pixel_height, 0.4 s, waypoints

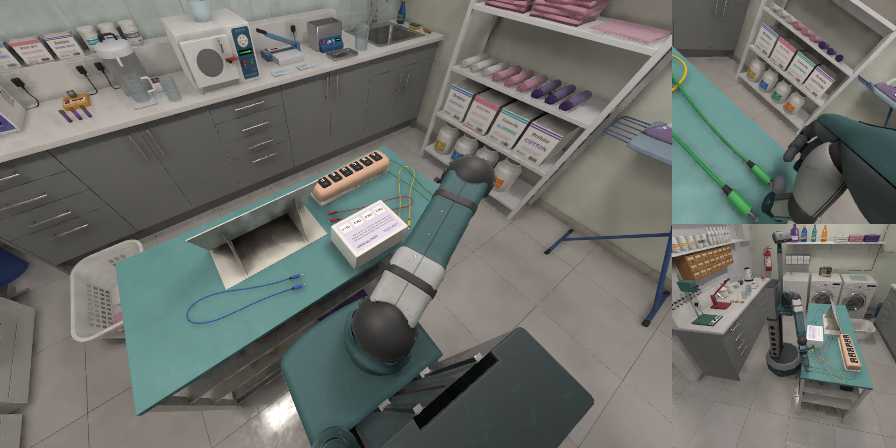R 488 778 715, -10 99 11, 73 0 68, 13, tips 18 27 106, 18 66 107, 6 44 75. Base. Head -31 53. Camera 812, 0 80 60, 100 0 0

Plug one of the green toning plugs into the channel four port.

R442199011500497500499t500500499i500500500m500500500 B500500500
